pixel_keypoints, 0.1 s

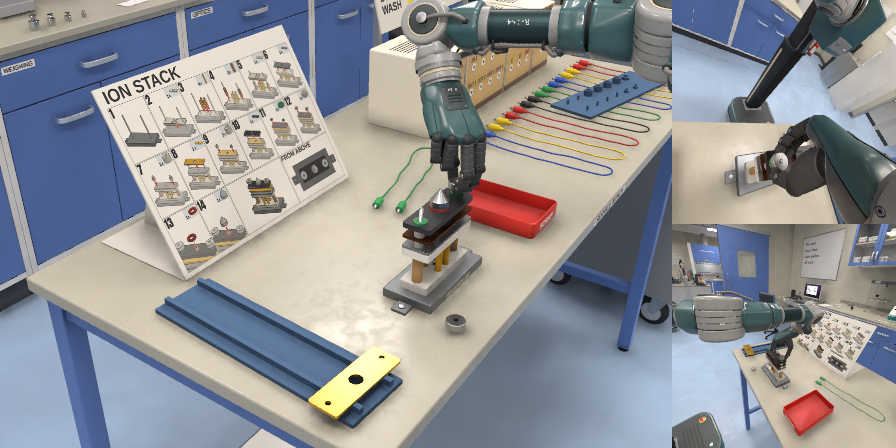R 176 -63 1090, -2 87 50, 28 48 -83, 18, tips 16 28 124, 24 61 125, 6 62 125, -10 41 57, -22 41 51. Base. Camera 636, 0 -87 -50

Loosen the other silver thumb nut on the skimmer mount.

R629315500614429492628437509t499514496i499494498m500493497r500500500l500500500 B500500500
